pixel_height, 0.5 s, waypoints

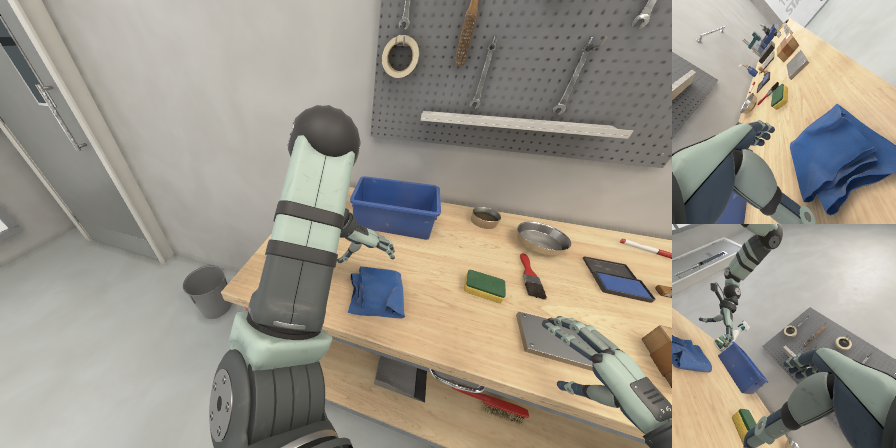R 357 420 204, -20 64 74, -18 -76 62, 81, tips 13 -10 103, 18 89 104, 3 90 105, -11 90 102. L 79 491 488, 5 100 2, -100 5 -8, 81, tips 13 30 91, 18 -109 91, 3 -108 93, -11 -107 91. Camera 584, 0 60 80, 100 0 0

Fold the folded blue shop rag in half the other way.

R557354164 L374268049500509498500t500495505i500507506m500506504r500504504
